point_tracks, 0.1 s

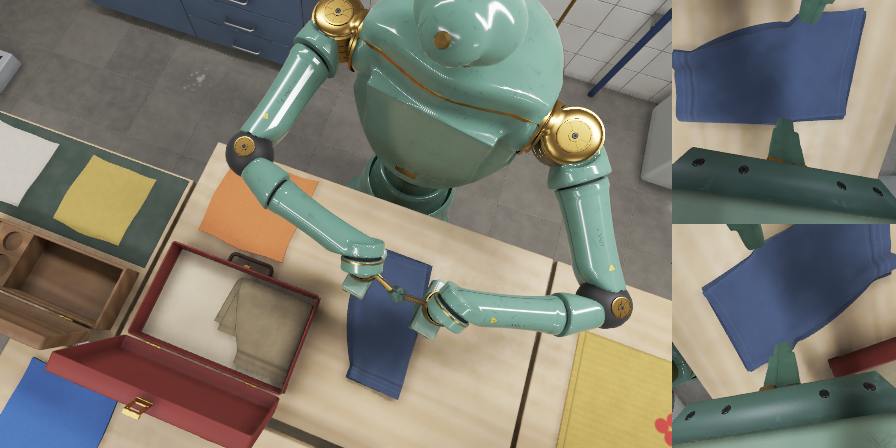R 70 131 965, 11 35 93, -51 82 -26, 0. L 186 193 947, -11 22 97, 51 -83 25, 0. Base. Camera 1060, 0 -29 -96
0: (363.5, 266.6, 0.853)
1: (367.9, 276.3, 0.967)
2: (363.6, 283.8, 0.962)
10: (435.9, 307.4, 0.831)
11: (419.8, 305.1, 0.949)
12: (415.7, 312.9, 0.944)
base: (0.000, 0.000, 0.000)

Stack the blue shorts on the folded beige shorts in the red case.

0: (363.8, 266.5, 0.853)
1: (368.4, 275.7, 0.968)
2: (363.5, 284.5, 0.962)
10: (436.1, 307.5, 0.831)
11: (420.3, 304.5, 0.950)
12: (415.5, 313.6, 0.944)
base: (0.016, -0.039, 0.076)
